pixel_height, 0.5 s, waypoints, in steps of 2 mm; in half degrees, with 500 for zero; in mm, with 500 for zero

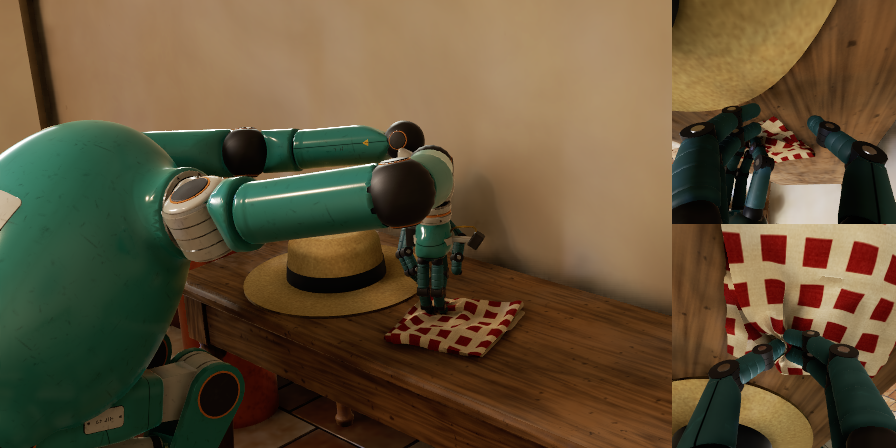R 107 762 1695, 0 100 -2, -32 -2 -95, 0, tips 0 -7 144, 12 8 145, -12 9 146. L 119 747 1801, 18 89 -41, 92 -1 38, 50, tips 0 34 146, 12 -33 147, -12 -33 147. Camera 1243, -3 34 94, 100 8 0

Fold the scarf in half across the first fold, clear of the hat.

R437302240500500500521t500488502i500511502m500510501 L437270248500500500501t500500500i500500500m500500500
